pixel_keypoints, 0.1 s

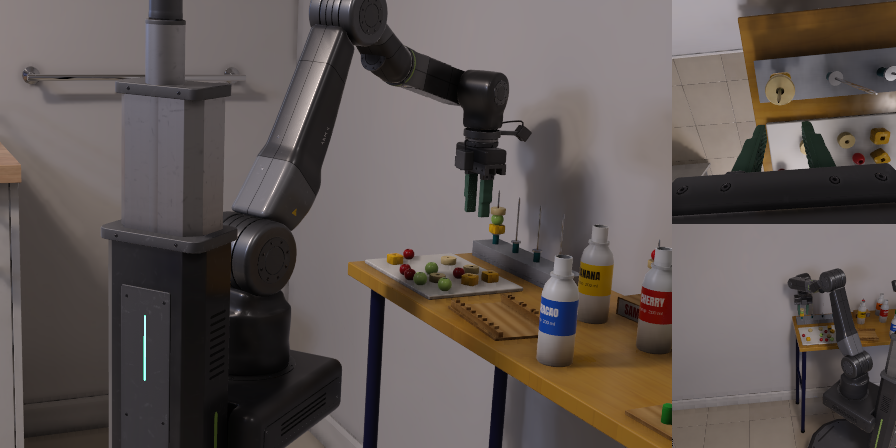R 270 -30 2121, -4 97 22, 41 22 -89, 39. Base. Camera 1352, 4 -97 -22

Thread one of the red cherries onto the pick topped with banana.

R621390494608478495625489493 B500500500
